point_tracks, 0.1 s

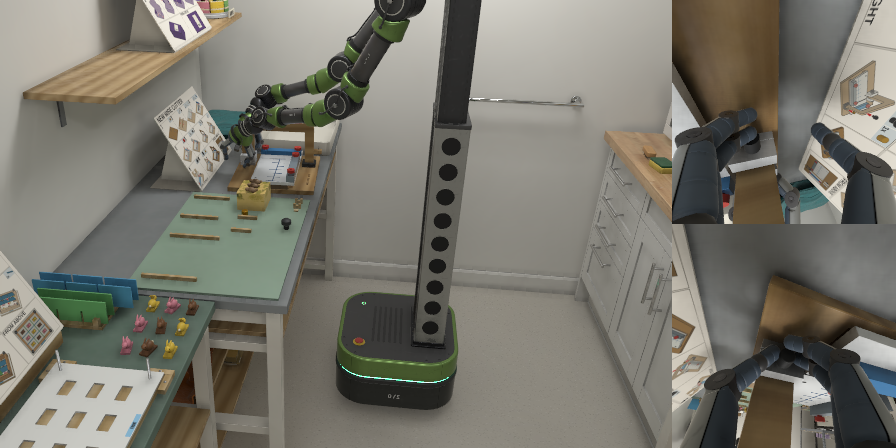R -341 -285 2495, 1 100 -2, 92 0 39, 8, tips 0 -13 145, 12 9 145, -12 16 147. L -378 -244 2391, -25 68 69, -95 -30 -5, 59, tips 0 39 145, 12 -37 147, -12 -38 147. Base. Camera 949, 3 -89 -46
0: (248.6, 120.5, 2.497)
1: (245.3, 150.6, 2.489)
2: (252.2, 150.9, 2.500)
3: (0.000, -0.013, 0.145)
4: (0.012, 0.009, 0.145)
5: (-0.012, 0.016, 0.147)
10: (240.1, 134.0, 2.309)
11: (225.3, 155.5, 2.389)
12: (245.4, 161.9, 2.393)
13: (0.000, 0.039, 0.145)
14: (0.012, -0.037, 0.147)
15: (-0.012, -0.038, 0.147)
base: (0.000, 0.000, 0.000)

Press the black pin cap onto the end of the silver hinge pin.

0: (248.5, 120.6, 2.497)
1: (244.4, 150.7, 2.488)
2: (253.0, 151.1, 2.502)
3: (0.000, -0.017, 0.145)
4: (0.012, 0.013, 0.145)
5: (-0.012, 0.020, 0.147)
10: (240.1, 134.0, 2.309)
11: (225.1, 155.4, 2.389)
12: (245.4, 162.0, 2.393)
14: (0.012, -0.038, 0.147)
